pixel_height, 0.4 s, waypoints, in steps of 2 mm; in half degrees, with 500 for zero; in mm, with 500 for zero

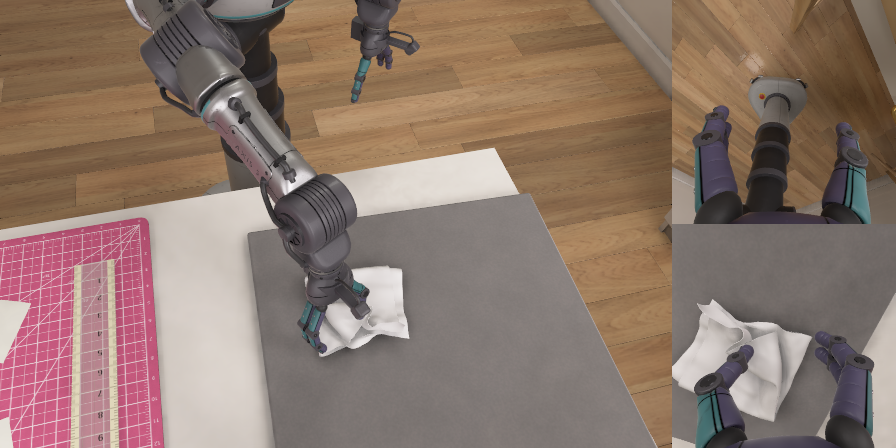R 24 609 284, 17 95 -25, -78 -3 -62, 50, tips 0 -31 96, 8 30 97, -8 31 97. L 76 608 720, 0 100 0, -52 0 -86, 83, tips 0 50 96, 8 -49 97, -8 -49 97. Camera 1510, 3 82 58, 100 -3 0

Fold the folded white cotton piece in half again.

R348315453505498503473t500512500i500488500m500488500 L369078451
